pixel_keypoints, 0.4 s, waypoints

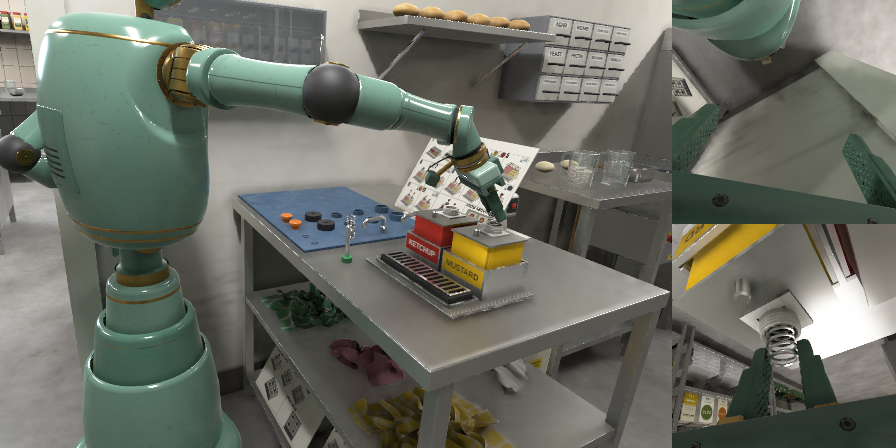R 332 -23 939, 50 79 35, -15 -32 94, 24. L -623 95 1387, -6 94 33, -97 -13 22, 110. Base. Camera 1271, 5 -95 -32

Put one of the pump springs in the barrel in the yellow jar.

R634417504659491516655486492 L294490500 B500500500
